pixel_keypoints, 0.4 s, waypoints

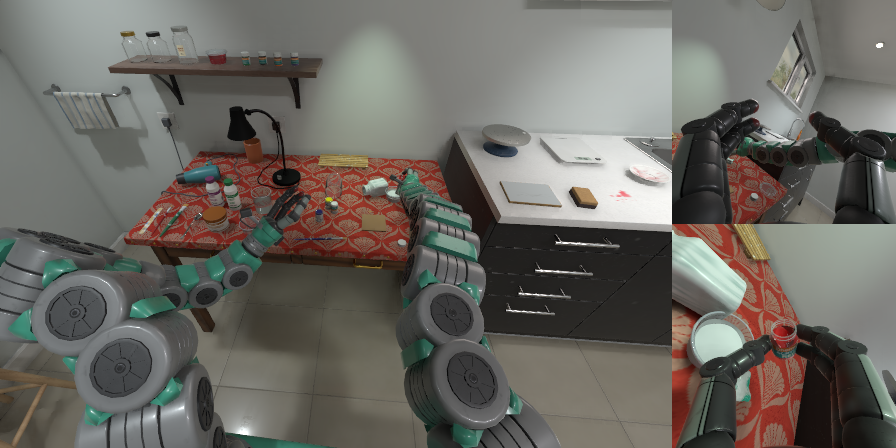R 271 -178 1155, 5 -41 91, 48 -79 -38, 21, tips 0 -20 145, 12 18 146, -12 19 147. L -89 -67 721, 68 -74 6, 40 29 -87, 55, tips 0 37 145, 12 -36 147, -12 -36 147. Camera 738, 0 -74 -67

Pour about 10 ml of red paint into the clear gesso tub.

R572446502565437500567428504t500517494i500487496m500486495 L431511500468464495460454504t500501500i500500500m500500500
